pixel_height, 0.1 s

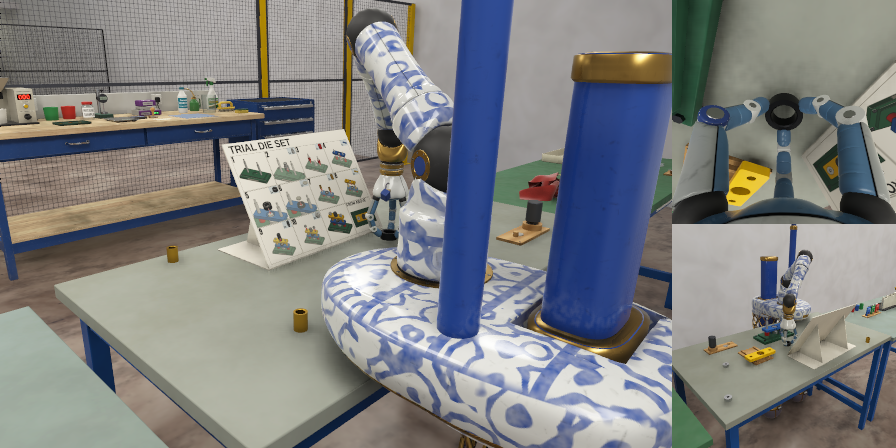R 142 408 1252, 0 100 -1, -72 1 69, 38, tips 0 -27 146, 24 14 146, -23 13 146. Base. Camera 442, 0 30 95, 100 -1 0

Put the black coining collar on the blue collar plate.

R395221064500500500486t500509497i489493496m512493495 B500500500
